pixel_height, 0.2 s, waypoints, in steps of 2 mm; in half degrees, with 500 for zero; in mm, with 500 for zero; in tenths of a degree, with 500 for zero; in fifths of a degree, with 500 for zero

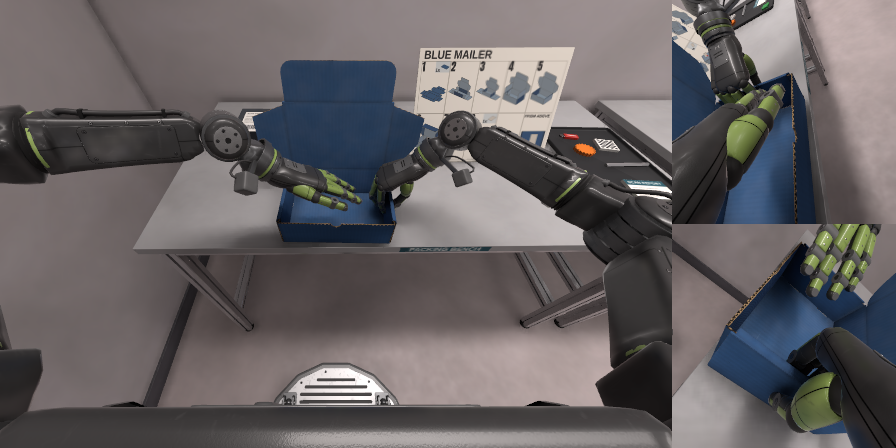R 127 452 404, -2 100 0, -100 -2 -2, 3, tips 16 37 123, 22 55 126, 4 56 123, -12 55 121, -28 54 109. L -47 395 324, 8 99 -12, -95 4 -30, 27, tips 55 -104 74, 27 -144 97, 5 -147 109, -17 -145 98, -40 -122 85. Base. Head 0 52. Camera 1316, 0 79 61, 100 0 0

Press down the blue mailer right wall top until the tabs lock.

R386204432500500500497t503532483i497476487m500495497r500496498l501498499 L322222458498495493502i500501500m500494493r500500500
